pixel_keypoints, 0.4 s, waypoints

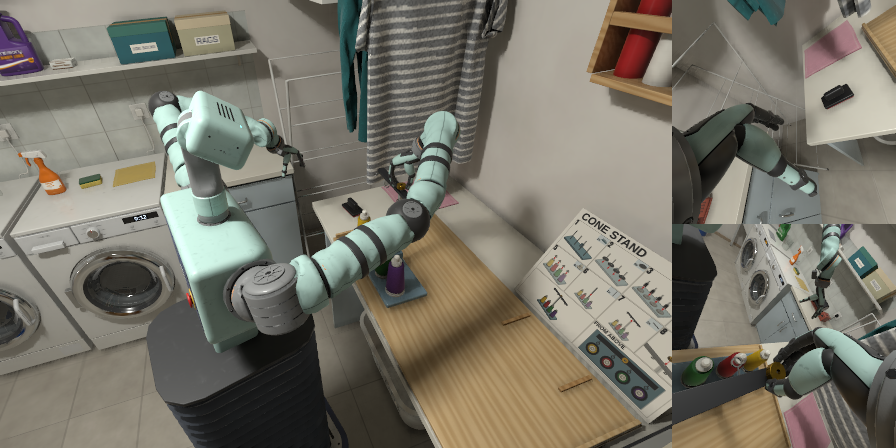R 184 -113 1032, 6 79 61, -82 -31 48, 21, tips 12 19 105, 20 53 106, 5 52 106. L -157 -198 1331, 6 80 60, -63 49 -60, 81, tips 13 10 103, 18 -89 104, 3 -90 105. Base. Camera 861, -6 -80 -60

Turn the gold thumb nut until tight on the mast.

R565381499566442500561437498t501516497i499492498m500497497 L452372500t500500500 B500500500
